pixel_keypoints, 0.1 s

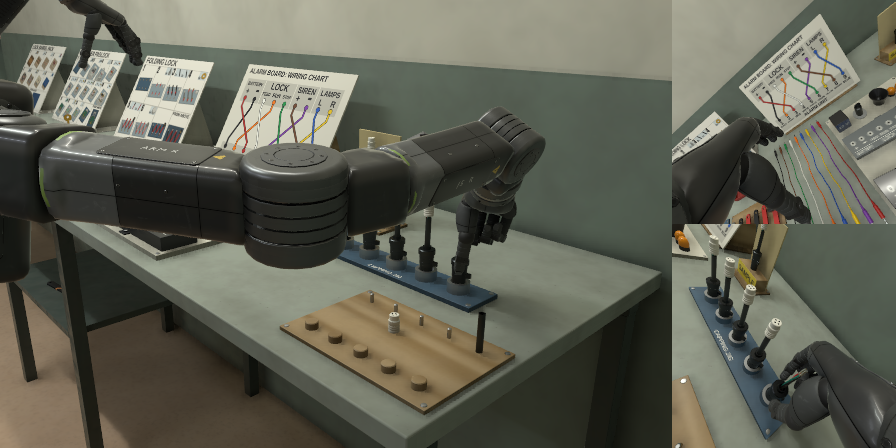R 183 51 898, -16 92 35, 27 -30 91, 18, tips 15 24 124, 15 70 125, 6 44 70, -10 41 61, -22 40 55. L -467 -338 1280, 0 95 32, -74 22 -64, 96, tips 15 12 123, 21 -106 124, 4 -106 125, -13 -107 122, -28 -104 102. Base. Camera 1197, 0 -95 -32

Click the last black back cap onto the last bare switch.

R644435500623559498625543502t500500500i500499500m500499503r500498504l501499504 L269164500 B500500500
